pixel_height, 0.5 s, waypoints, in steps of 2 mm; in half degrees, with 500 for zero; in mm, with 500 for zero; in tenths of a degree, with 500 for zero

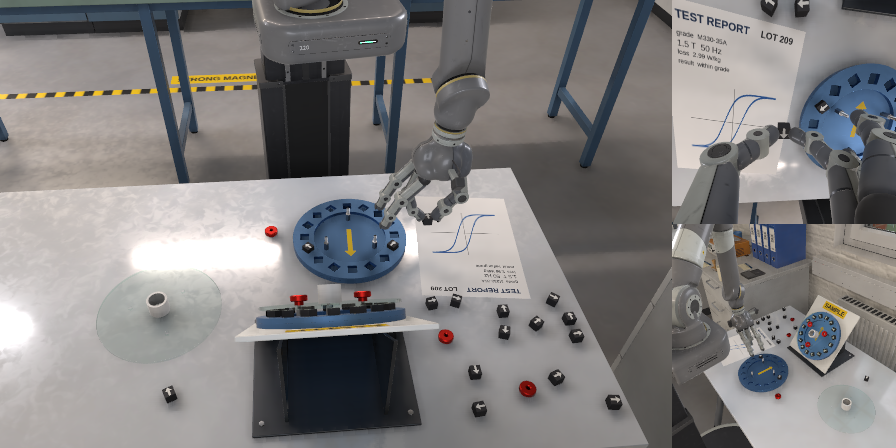R 194 776 860, -8 100 -5, -99 -9 -10, 12, tips 0 -19 176, 30 95 176, 0 17 178, -30 95 176. Base. Camera 1600, 0 69 73, 100 -1 0

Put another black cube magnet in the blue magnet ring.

R397214406499506502489t500509497i500500500m500487495r500500500 B500500500
